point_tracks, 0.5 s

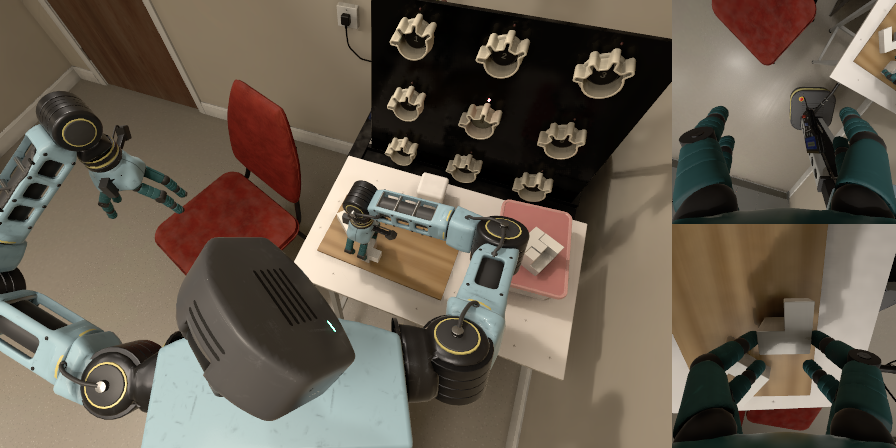R 75 55 1071, 8 49 87, -44 80 -41, 49, tips 19 -32 131, 19 33 131, -19 30 131, -19 -30 131. L -370 -41 760, 8 49 87, 100 -7 -5, 112, tips 19 66 131, 19 -66 131, -19 -66 131, -19 66 131. Base. Camera 1020, -8 -49 -87
0: (361.1, 221.2, 0.967)
1: (367.3, 232.9, 1.085)
2: (357.0, 253.3, 1.057)
3: (0.019, -0.032, 0.131)
4: (0.019, 0.033, 0.131)
5: (-0.019, 0.030, 0.131)
6: (-0.019, -0.030, 0.131)
10: (109.4, 163.4, 0.656)
11: (178.3, 199.2, 0.756)
12: (112.7, 204.4, 0.763)
13: (0.019, 0.066, 0.131)
14: (0.019, -0.066, 0.131)
15: (-0.019, -0.066, 0.131)
16: (-0.019, 0.066, 0.131)
base: (0.000, 0.000, 0.000)

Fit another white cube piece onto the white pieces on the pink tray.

0: (361.1, 221.2, 0.967)
1: (366.0, 235.5, 1.081)
2: (358.3, 250.6, 1.060)
3: (0.019, -0.020, 0.128)
4: (0.019, 0.013, 0.126)
5: (-0.019, 0.014, 0.127)
6: (-0.019, -0.014, 0.127)
10: (109.3, 163.6, 0.655)
11: (178.2, 199.3, 0.756)
12: (112.6, 204.5, 0.763)
